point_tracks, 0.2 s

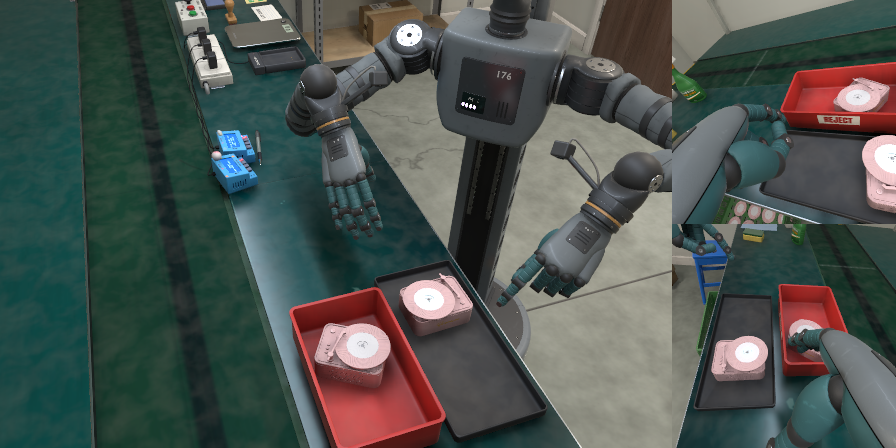R 69 -43 1079, 47 65 60, -6 70 -71, 96, tips 6 -17 120, 22 117 119, 4 120 123, -15 130 111, -36 120 89. L 290 92 936, -30 64 71, 60 -45 66, 0, tips 33 -78 94, 28 -110 122, 5 -40 64, -10 -38 59, -22 -37 54. Camera 867, 0 -75 -66
0: (342.5, 149.1, 1.006)
1: (374.7, 176.8, 1.120)
2: (373.9, 221.5, 1.037)
3: (0.006, -0.017, 0.120)
4: (0.022, 0.117, 0.119)
5: (0.004, 0.120, 0.123)
6: (-0.015, 0.130, 0.111)
7: (-0.036, 0.120, 0.089)
10: (571.5, 234.3, 0.851)
11: (528.6, 280.3, 0.942)
12: (523.4, 287.1, 0.929)
13: (0.033, -0.078, 0.094)
14: (0.028, -0.110, 0.122)
15: (0.005, -0.040, 0.064)
16: (-0.010, -0.038, 0.059)
17: (-0.022, -0.037, 0.054)

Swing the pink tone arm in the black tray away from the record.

0: (331.3, 142.4, 1.016)
1: (366.1, 171.5, 1.127)
2: (361.1, 215.4, 1.045)
3: (0.006, -0.016, 0.121)
6: (-0.015, 0.130, 0.110)
7: (-0.036, 0.121, 0.089)
10: (571.4, 234.2, 0.851)
11: (528.6, 280.3, 0.942)
12: (523.4, 287.1, 0.929)
14: (0.028, -0.109, 0.122)
16: (-0.010, -0.037, 0.059)
17: (-0.022, -0.037, 0.055)
